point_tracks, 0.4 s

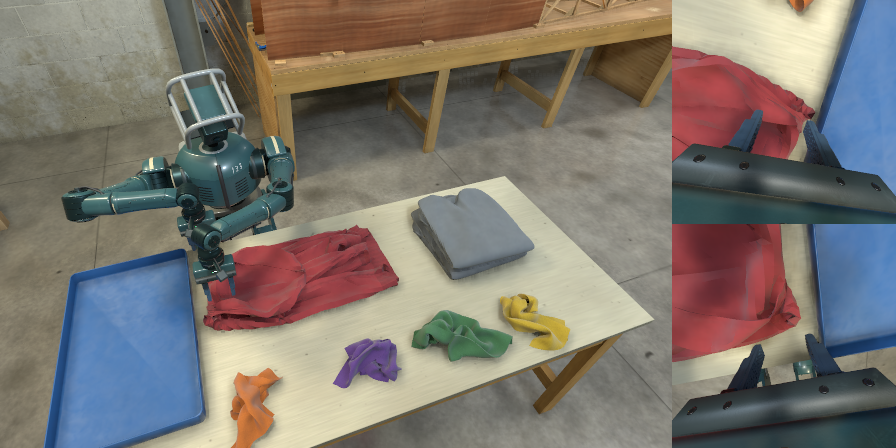R -437 66 1344, 0 72 70, -94 23 -23, 58. L -340 206 1200, 3 82 57, -95 21 -25, 58. Base. Camera 1938, 0 -71 -70
0: (194.4, 216.6, 1.260)
1: (215.1, 240.2, 1.353)
2: (191.1, 245.8, 1.334)
10: (212.0, 261.5, 1.132)
11: (206.7, 295.8, 1.191)
12: (233.4, 289.2, 1.210)
base: (0.000, 0.000, 0.000)

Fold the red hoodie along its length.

0: (194.5, 219.9, 1.268)
1: (215.1, 242.9, 1.361)
2: (191.2, 248.6, 1.343)
10: (198.7, 266.9, 1.135)
11: (194.9, 301.0, 1.194)
12: (221.7, 294.0, 1.213)
